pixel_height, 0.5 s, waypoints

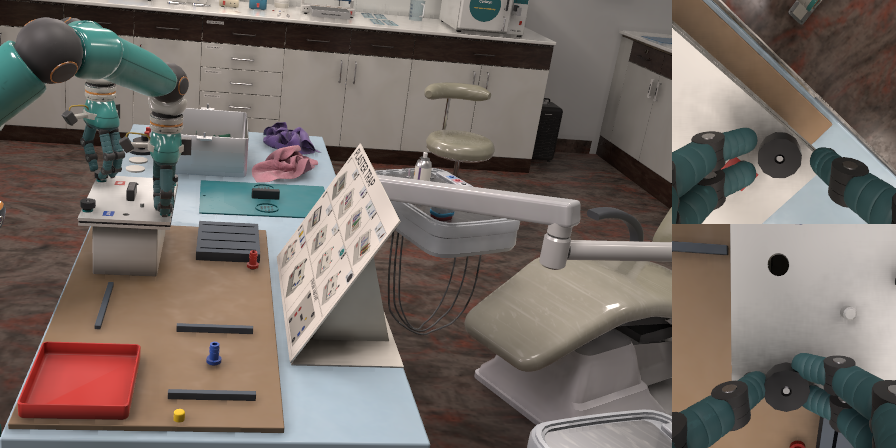R -268 570 1459, 0 100 0, -23 0 97, 16, tips 0 -18 145, 12 13 146, -12 17 147. L -430 563 1614, -1 100 1, -73 -1 68, 33, tips 0 25 146, 12 -25 146, -12 -25 146. Base. Camera 720, 4 37 93, 99 -10 0

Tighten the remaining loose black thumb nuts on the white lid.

R166196179500489501514t500493500i500511501m500508500 L113140203499463500501t500501500i500500500m500501500
